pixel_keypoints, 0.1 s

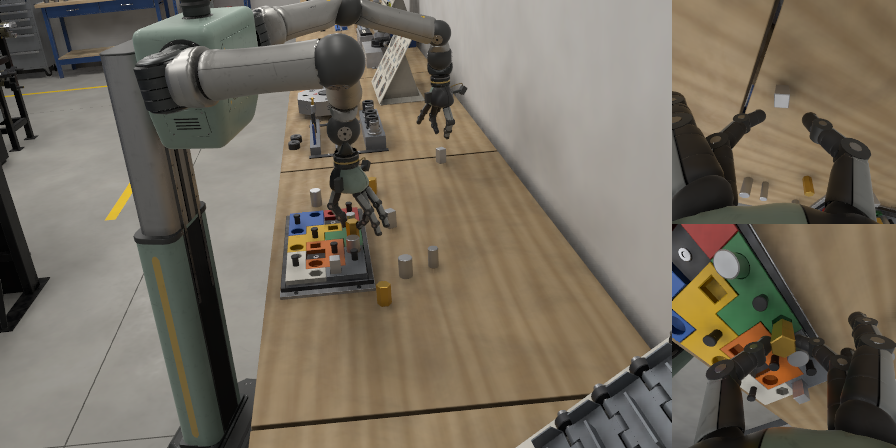R 39 -4 1623, 10 90 42, 88 12 -45, 20, tips 0 -21 144, 23 78 145, 0 17 146, -23 78 145. L 332 -292 2118, 9 90 42, 39 36 -85, 42, tips 0 31 145, 23 -103 129, 0 -29 146, -23 -103 129. Base. Camera 772, -9 -90 -42

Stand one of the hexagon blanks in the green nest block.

R511429501511496499520498503t500525489i500500500m500465481r500501500 L603305500610364498598356502t500501500i500500500m500499500r500500500 B500500500
